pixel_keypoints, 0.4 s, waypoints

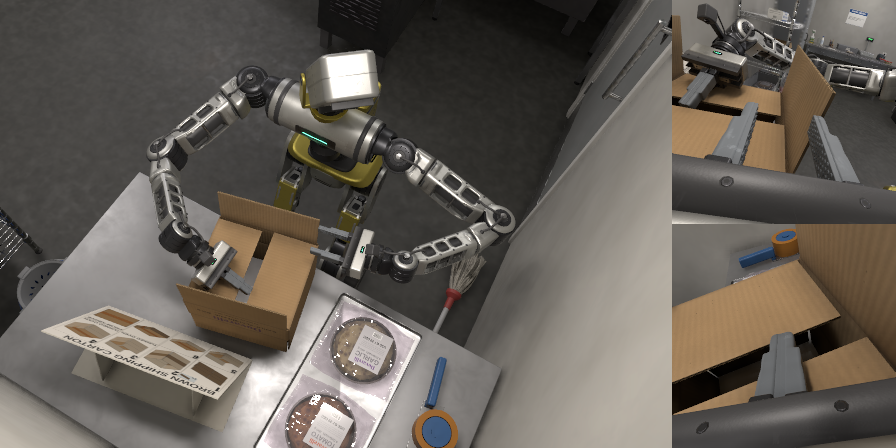R -217 157 1411, 74 61 28, -48 77 -41, 0. L -40 40 1393, -95 -29 12, 32 -84 43, 49. Base. Camera 1562, 7 -43 -90

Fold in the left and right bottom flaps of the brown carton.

R369552502411591502407601502 L532541508490496505480537503 B499500500
